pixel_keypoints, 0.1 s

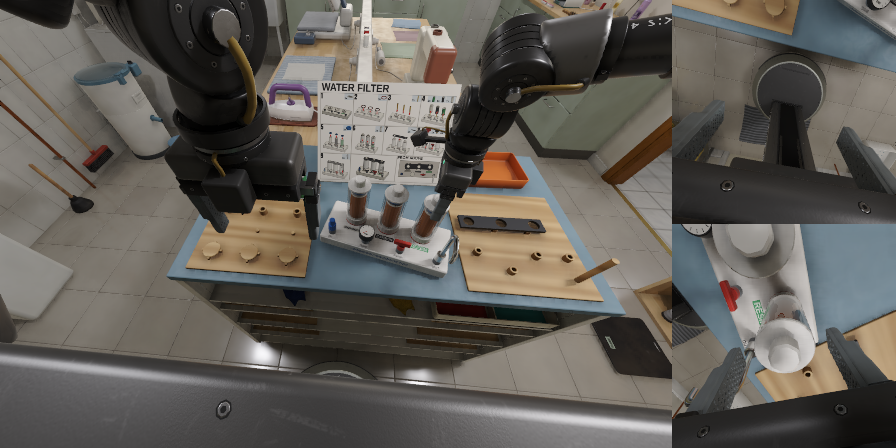R 232 -52 546, 0 60 80, 34 -76 56, 79. L -88 1 306, 0 60 80, 100 7 -5, 110. Camera 1467, 0 -60 -80

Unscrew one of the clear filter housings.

R617415542595497541600454530 L398378499
